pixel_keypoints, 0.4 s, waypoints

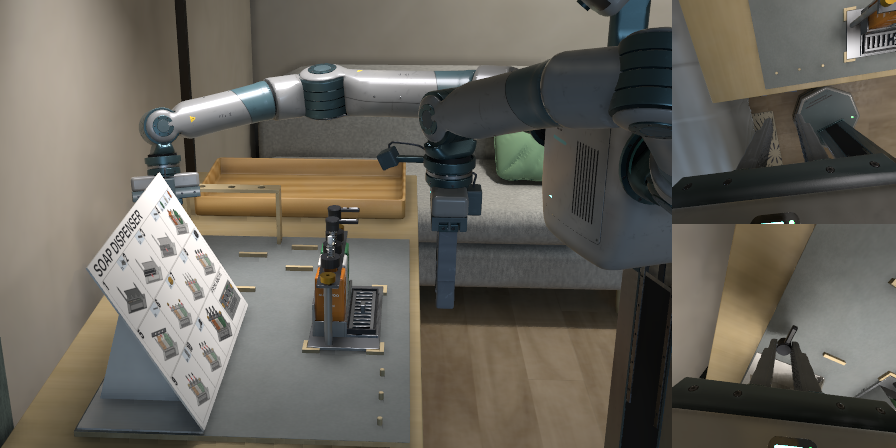R -320 69 1888, 8 99 8, 97 -10 23, 24. L 154 96 1374, 1 93 37, 7 -37 93, 40. Base. Camera 1661, -1 -93 -37

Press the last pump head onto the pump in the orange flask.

R361418478356511480366511474 L610482500 B500500500
